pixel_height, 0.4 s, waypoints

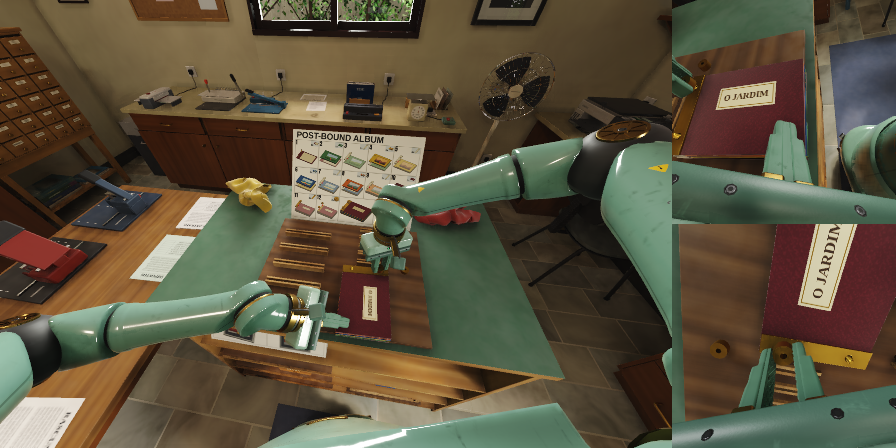R 117 505 336, 0 100 -1, -96 -1 -29, 20. L 15 515 195, 76 64 12, -22 43 -87, 0. Base. Head -7 46. Camera 571, 0 72 70, 100 0 0

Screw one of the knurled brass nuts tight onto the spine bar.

R379266060500500500494 L341322052500500501500 B500500500 E500500
